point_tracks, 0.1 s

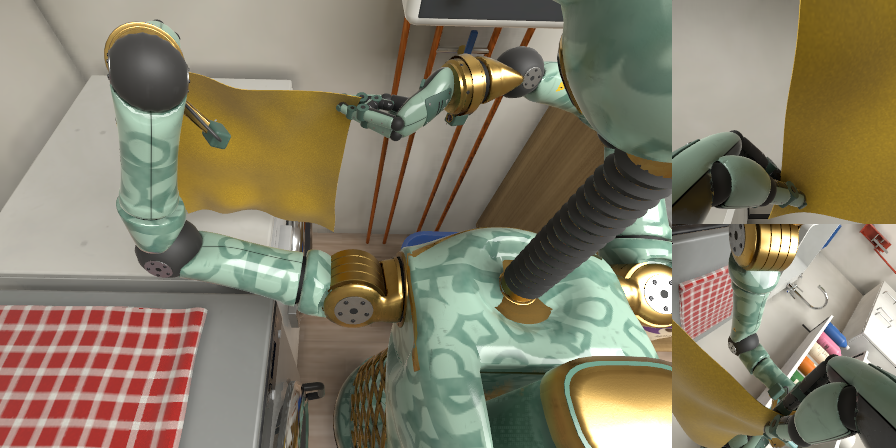R 15 -141 416, -94 -26 23, -35 78 -52, 0, tips 11 34 105, 14 45 106, 5 38 53. L -236 -182 439, -65 13 75, -12 95 -27, 0, tips 16 -37 105, 14 -44 106, 5 -38 53. Camera 1439, 2 -56 -83
0: (450.9, 123.4, 0.388)
1: (350.4, 98.6, 0.421)
2: (344.8, 108.8, 0.411)
3: (0.011, 0.034, 0.105)
4: (0.014, 0.045, 0.106)
5: (0.005, 0.038, 0.053)
10: (174.5, 22.4, 0.349)
11: (142.6, 82.9, 0.436)
12: (146.9, 69.4, 0.441)
13: (0.016, -0.037, 0.105)
14: (0.014, -0.044, 0.106)
15: (0.005, -0.038, 0.053)

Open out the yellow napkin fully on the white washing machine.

0: (422.3, 135.7, 0.381)
1: (322.9, 107.8, 0.414)
2: (316.3, 118.5, 0.403)
3: (0.015, 0.054, 0.097)
4: (0.018, 0.025, 0.097)
10: (143.7, 34.5, 0.344)
11: (111.3, 91.2, 0.427)
12: (116.0, 77.3, 0.433)
13: (0.015, -0.058, 0.097)
14: (0.017, -0.026, 0.097)
15: (0.005, -0.038, 0.052)
